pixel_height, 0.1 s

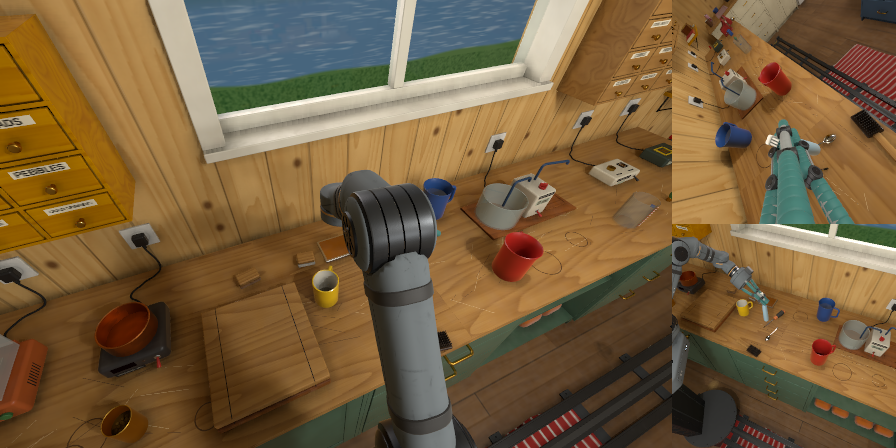R 238 548 503, 77 58 27, 33 -1 -94, 11. Base. Camera 838, 0 71 70, 100 0 0

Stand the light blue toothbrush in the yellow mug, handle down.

R408233289500493500489 B500500500
